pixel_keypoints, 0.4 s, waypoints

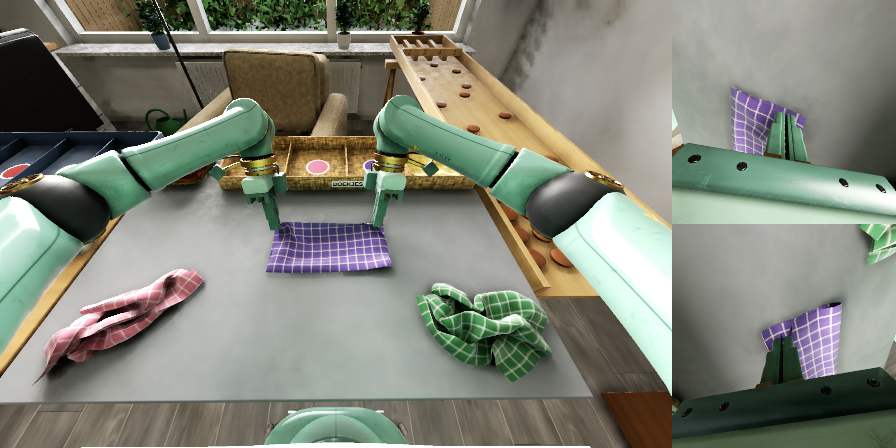R 97 -8 522, -10 88 46, 5 47 -88, 2. L -142 -1 518, 10 88 46, 3 -47 88, 2. Base. Head 0 52. Camera 1205, 0 -62 -78

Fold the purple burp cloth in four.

R550418511539492504541496516 L426423510440497502438500514 B500500500 E500500
